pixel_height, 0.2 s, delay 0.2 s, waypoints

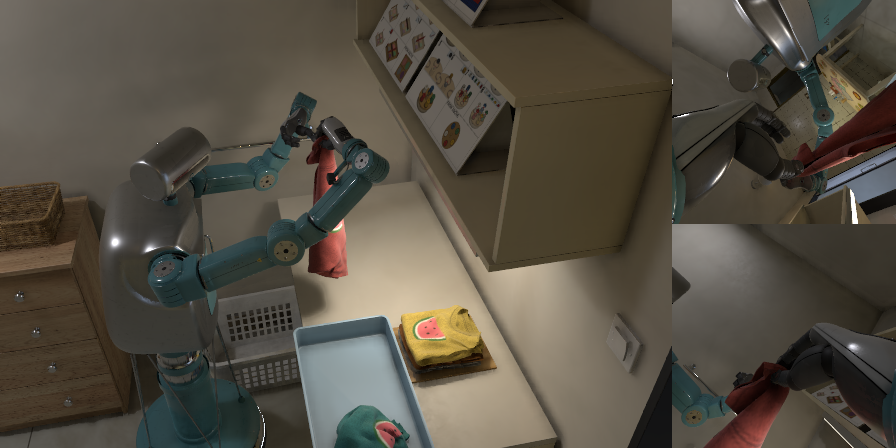R -63 772 1407, -40 57 72, -28 -82 50, 0, tips 15 38 125, 20 52 126, 5 51 125. L -118 872 1576, 53 1 -85, 84 11 52, 41, tips 15 -19 124, 21 -75 125, 4 -75 126. Base. Camera 1378, -2 60 80, 100 3 0

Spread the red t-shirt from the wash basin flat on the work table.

R319138604500490500500t502519493i499487495m500495497 L303141504504504490499t500500500i500500500m500499500 B500499500
